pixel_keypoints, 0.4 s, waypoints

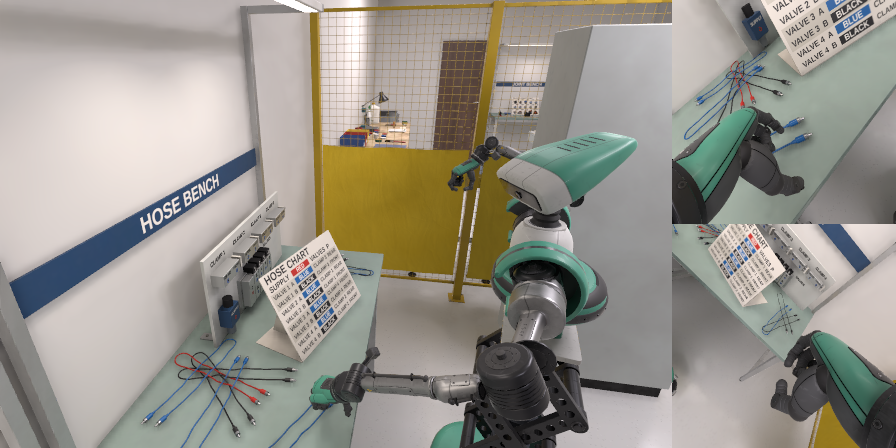R 508 -131 1555, 1 92 40, -100 1 0, 10, tips 17 29 106, 17 65 108, 6 43 74, -10 40 66, -22 39 60. L -6 478 1008, 13 83 55, 81 23 -54, 49, tips 15 -3 124, 16 -91 126, 6 -44 74, -10 -40 66, -21 -39 60. Base. Camera 886, -1 -92 -40

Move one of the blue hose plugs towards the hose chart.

R626408500627451500618451500t500500500i500500500m500500500r500500500l501500500 L492728510507776512489759507t500500501i500500500m500500501r500500499l500500499
